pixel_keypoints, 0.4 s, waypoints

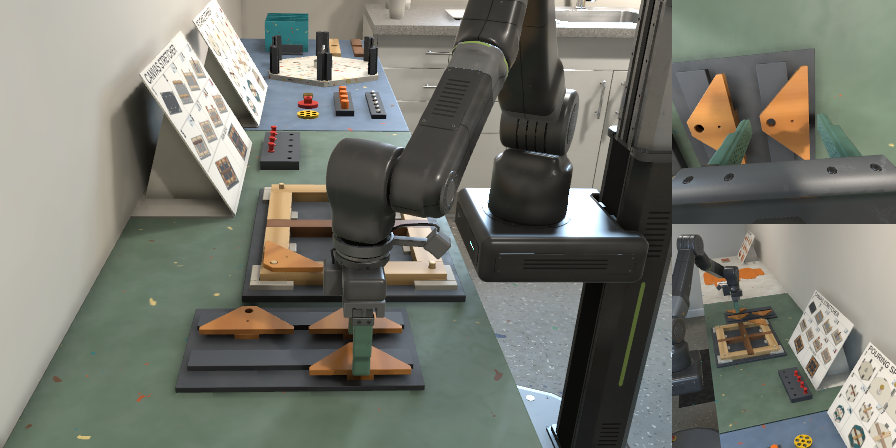R 28 149 886, -2 91 42, 3 42 -91, 77. Base. Camera 1396, 2 -91 -42

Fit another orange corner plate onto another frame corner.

R525558505520666485523705526 B500500500
